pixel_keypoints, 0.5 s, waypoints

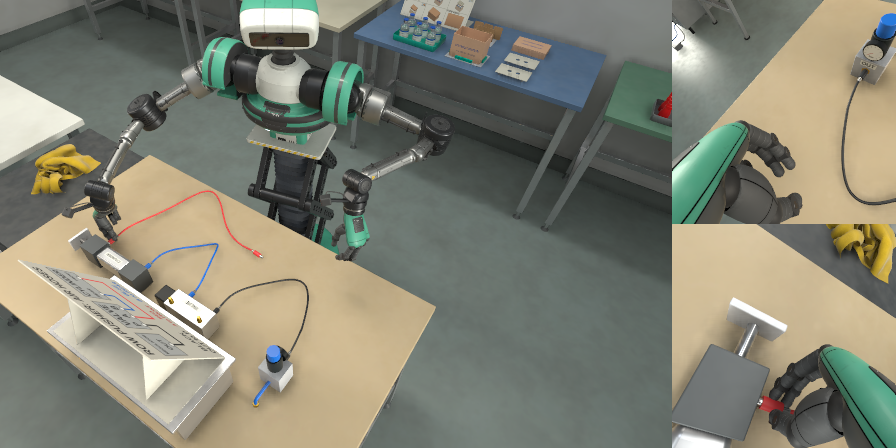R -746 42 1448, 19 83 53, -70 -26 66, 7, tips 15 36 124, 25 57 126, 7 57 125, -10 43 56, -22 42 51. L 6 73 1250, -43 47 77, -45 -85 27, 25, tips 15 -27 125, 24 -67 126, 6 -67 126, -10 -40 66, -21 -40 59. Base. Camera 1184, 4 -67 -74

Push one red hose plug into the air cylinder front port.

R258474496277521499275518494t504522491i497488495m499489495r500500499l501500500 L520507500498528499503544501t500499500r500500500l499500499 B500500500
